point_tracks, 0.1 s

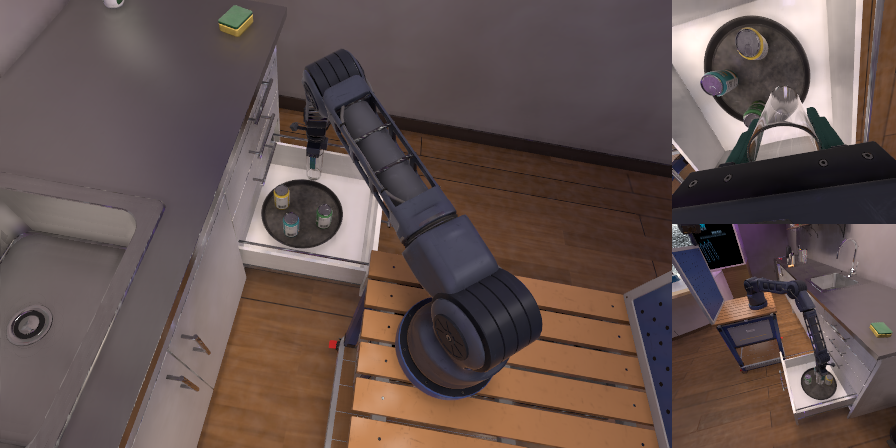R -83 -250 1519, -9 51 86, 15 -84 51, 63. Camera 1469, 9 -51 -86
0: (314.7, 136.0, 1.416)
1: (311.3, 166.0, 1.498)
2: (315.2, 149.7, 1.540)

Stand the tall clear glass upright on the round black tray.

0: (314.7, 139.3, 1.430)
1: (311.4, 168.3, 1.513)
2: (315.0, 153.2, 1.552)
